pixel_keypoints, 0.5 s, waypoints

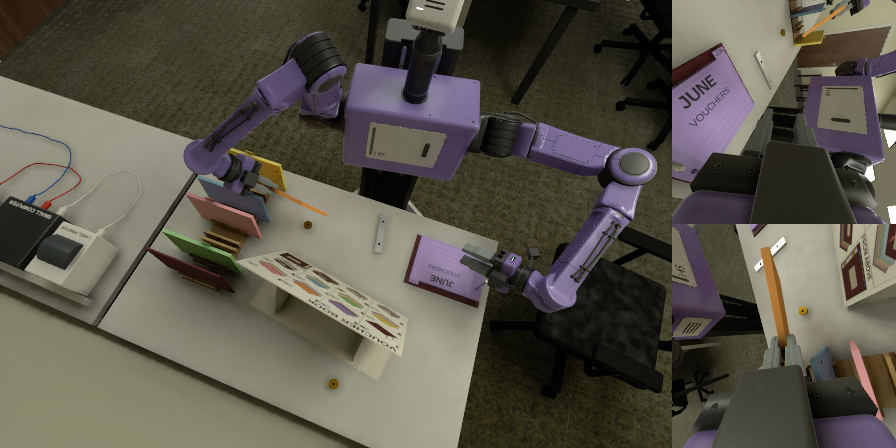R -178 -97 980, 61 28 74, -43 90 2, 9. L 347 81 947, -73 -38 56, -8 -78 -62, 32. Base. Camera 1048, 1 -44 -90

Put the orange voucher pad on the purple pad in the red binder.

R428471509472475475469485482 L612569469576516476570547476 B500500500
